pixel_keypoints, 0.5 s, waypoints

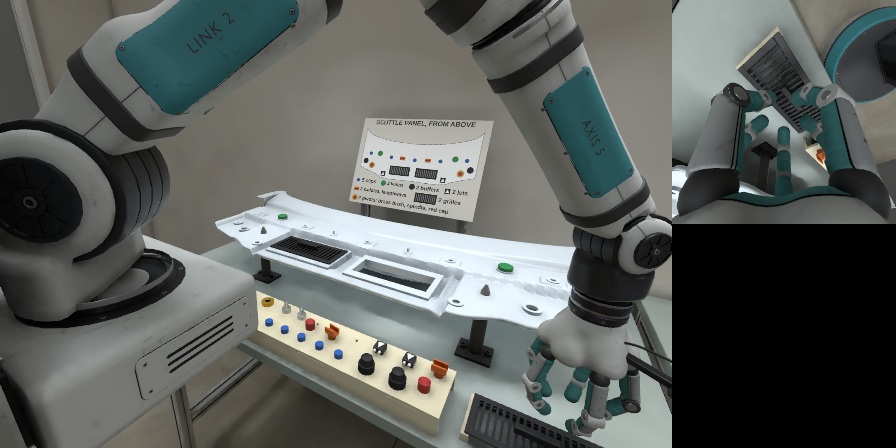R 321 252 451, -2 94 33, -84 -19 51, 42, tips 0 -29 147, 28 -9 147, 17 24 146, -17 23 147, -28 -9 147. Base. Camera 485, 1 -95 -33

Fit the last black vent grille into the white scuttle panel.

R739723540744838538693805534t500500500i500500500m500500500r501499500l500500500
